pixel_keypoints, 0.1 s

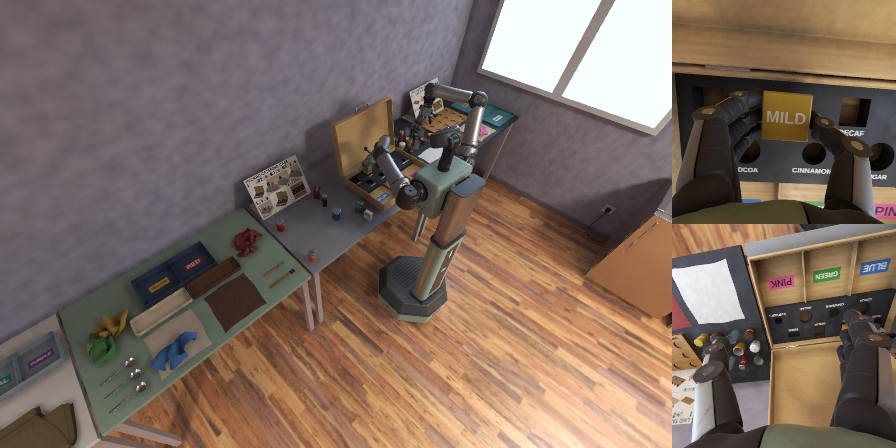R 596 -671 2127, 1 65 76, -79 47 -40, 126, tips 0 -75 145, 23 74 147, 0 74 147, -23 74 147. L 244 -441 2353, -24 39 89, 74 -52 43, 44, tips 0 33 145, 23 -29 147, 0 -29 147, -23 -29 147. Base. Camera 1618, -1 -65 -76

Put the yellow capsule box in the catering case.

R589328500593347500578358500 L537399502533411500529414504t500487497i500506498m500506498r500507498
